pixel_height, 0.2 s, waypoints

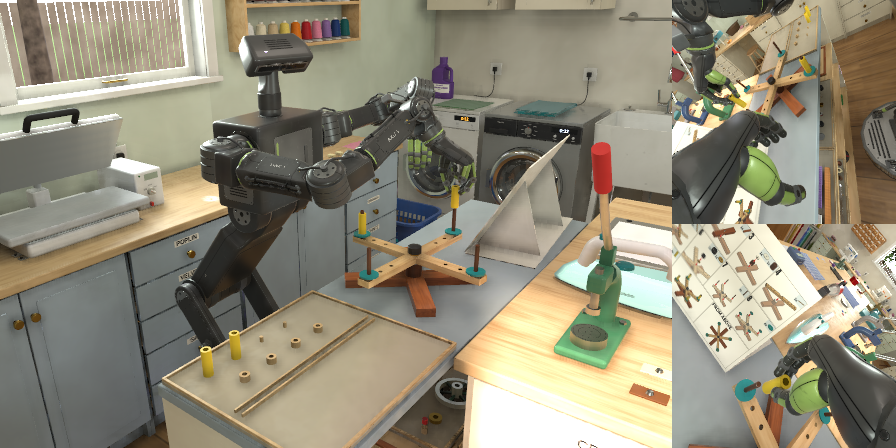R 294 457 1404, 0 100 -1, 98 0 -17, 13, tips 15 33 124, 24 60 125, 7 61 125, -10 43 58, -21 41 52. L 221 458 1671, -1 100 0, 13 0 99, 72, tips 15 -3 124, 21 -90 125, 4 -90 126, -12 -91 121, -28 -93 108. Base. Camera 663, -1 36 93, 100 2 0

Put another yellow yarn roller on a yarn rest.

R454187205500500500487t500506499i500499500m500496498r500500500l500500500 L412161205500500500499t500500501i500500501m500500500r500500500l500500500 B500500500
